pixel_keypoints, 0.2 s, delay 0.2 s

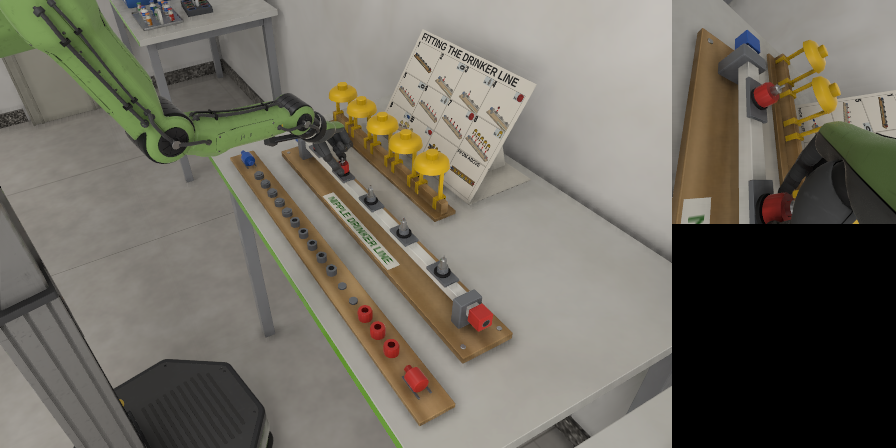R 14 -138 1255, 47 74 49, 21 -63 75, 13, tips 15 27 124, 15 65 125, 6 44 73, -10 41 64. Base. Camera 786, -7 -77 -63

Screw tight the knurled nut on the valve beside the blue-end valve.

R489341496503413504507407496t502514496i502488496m500500496r500500496 B500500500
